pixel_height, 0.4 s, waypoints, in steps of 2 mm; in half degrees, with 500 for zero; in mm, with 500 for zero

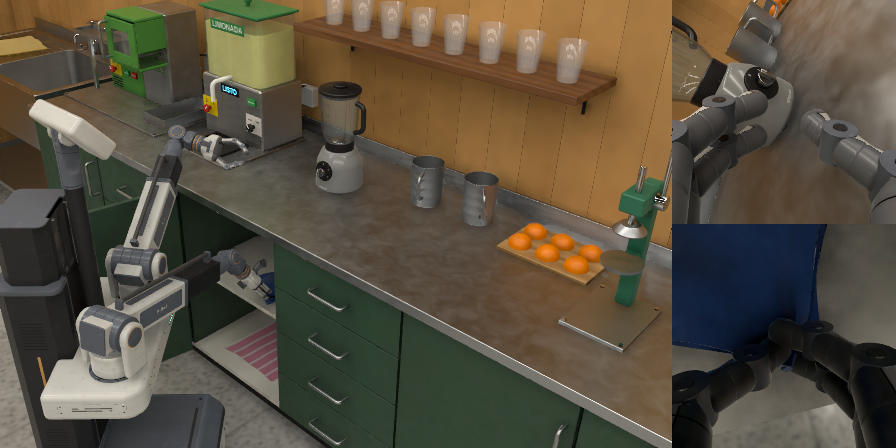R -242 1543 2234, 48 81 34, 56 1 -83, 0, tips 0 -5 143, 12 -1 143, -12 9 146. L -314 1041 2330, 94 18 -28, -29 84 -45, 20, tips 0 19 146, 12 -18 146, -12 -18 146. Camera 2073, 0 49 87, 100 -1 0

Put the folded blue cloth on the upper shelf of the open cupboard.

R266291269500500500512t500484502i500518503m500513500 L242156516500500500501t500500500i500500500m500499501
